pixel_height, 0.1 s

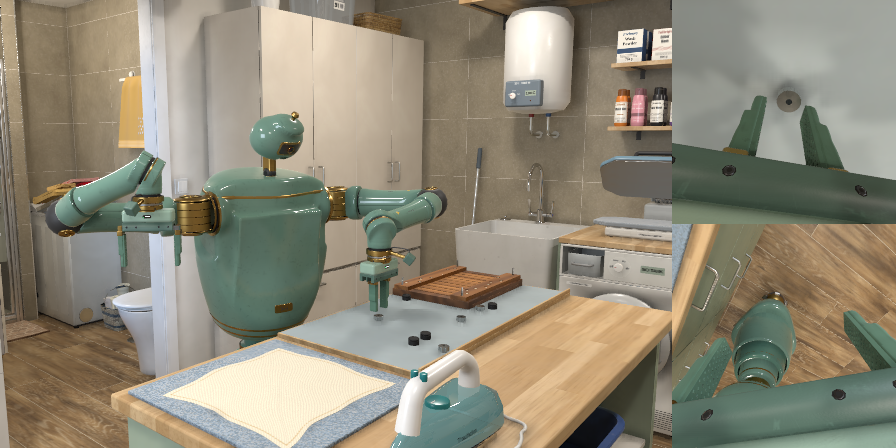R -430 285 1386, 0 100 0, -100 0 -10, 110. L 112 443 1566, 0 100 1, -63 1 -77, 35. Base. Camera 497, 0 14 99, 100 0 0

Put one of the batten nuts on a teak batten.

R150260212 L377306049499502500500 B500500500
